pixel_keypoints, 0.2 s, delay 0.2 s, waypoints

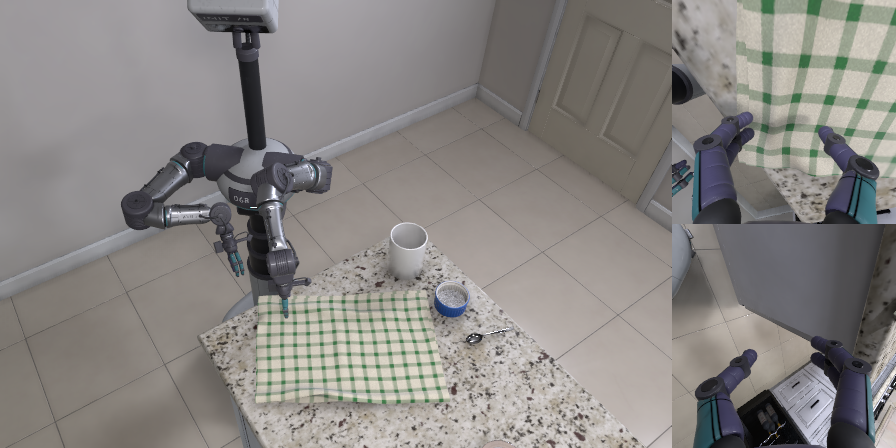R -285 134 1665, 23 95 22, 43 10 -90, 44, tips 0 -28 96, 8 27 97, -8 27 97. L -130 208 1510, 0 67 74, 8 74 -67, 53, tips 0 34 95, 8 -30 97, -8 -30 97. Camera 2186, 1 -69 -73

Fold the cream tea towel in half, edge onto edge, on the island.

R389509500398565502404571497t500499500i500501500m500500500 L461580502467636504466605500t500498500i500501500m500500500
